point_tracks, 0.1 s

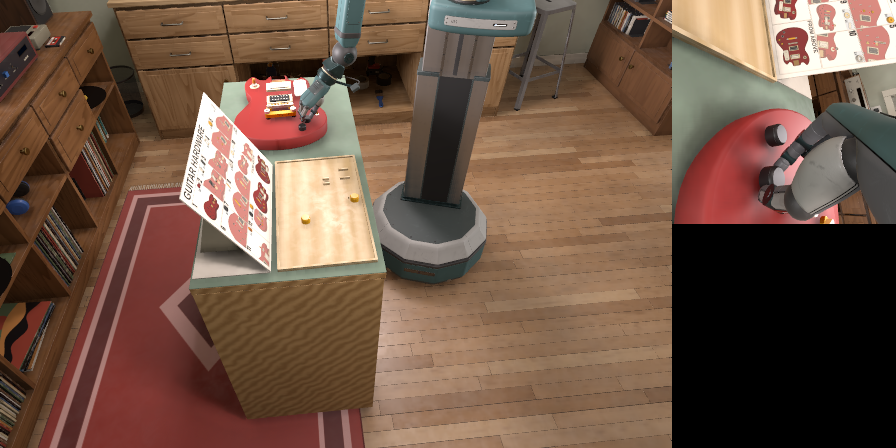R -96 -351 1462, -26 48 84, -70 51 -50, 9, tips 16 28 124, 15 61 125, 6 45 63. Base. Camera 1728, -2 -69 -72
0: (313.7, 89.8, 1.361)
1: (309.0, 114.7, 1.469)
2: (302.5, 118.2, 1.454)
3: (0.016, 0.028, 0.124)
4: (0.015, 0.061, 0.125)
5: (0.006, 0.045, 0.063)
base: (0.000, 0.000, 0.000)

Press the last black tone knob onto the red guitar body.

0: (313.7, 89.4, 1.360)
1: (309.1, 114.4, 1.468)
2: (302.5, 117.9, 1.453)
3: (0.016, 0.027, 0.124)
4: (0.015, 0.062, 0.125)
